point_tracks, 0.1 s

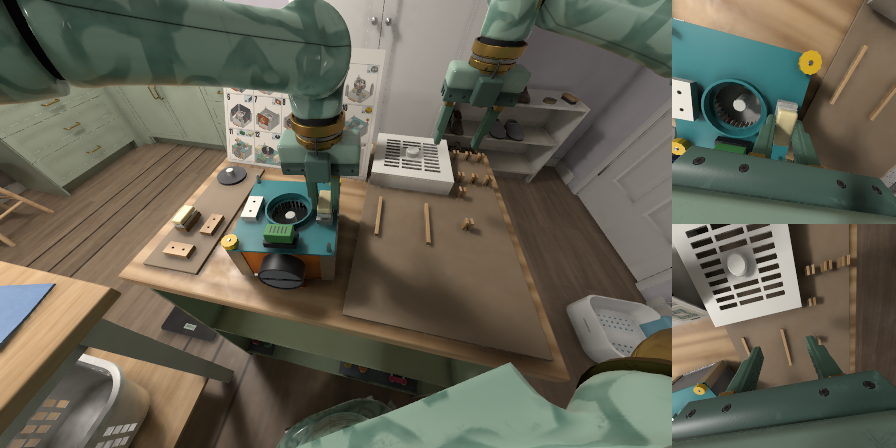R 238 -167 439, 0 64 77, 98 17 -14, 60. L -19 -40 396, 3 64 76, 100 3 -6, 23. Base. Head -17 50. Camera 1263, 0 -64 -77
0: (488.6, 65.4, 0.347)
1: (435.1, 135.4, 0.444)
2: (478.0, 140.1, 0.433)
10: (318.6, 136.3, 0.304)
11: (336.3, 200.4, 0.394)
12: (312.0, 199.9, 0.397)
base: (0.000, 0.000, 0.000)
head: (-0.296, 0.874)

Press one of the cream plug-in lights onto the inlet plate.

0: (488.1, 65.6, 0.347)
1: (434.8, 135.5, 0.445)
2: (477.6, 140.1, 0.434)
10: (318.9, 139.5, 0.308)
11: (329.8, 202.1, 0.399)
12: (318.7, 201.9, 0.400)
